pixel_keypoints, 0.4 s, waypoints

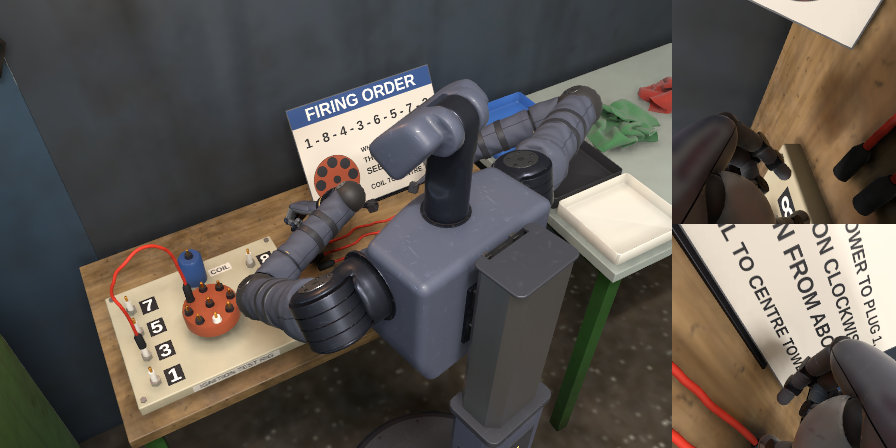R 294 -121 1753, 49 44 75, -46 -60 65, 16, tips 15 25 124, 15 69 125, 6 43 74, -10 41 66, -22 40 59. L -92 37 1611, -42 81 41, 49 59 -65, 16, tips 15 -25 124, 16 -69 125, 7 -43 74, -10 -40 66, -21 -39 59. Base. Camera 1218, -6 -71 -70

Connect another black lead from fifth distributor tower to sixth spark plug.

R608401522629435522623426518t500500500i500500500m500500500r500500500l500500500 L498466532475526528471516525t500500499i500500500m500500500l500500500 B500500500
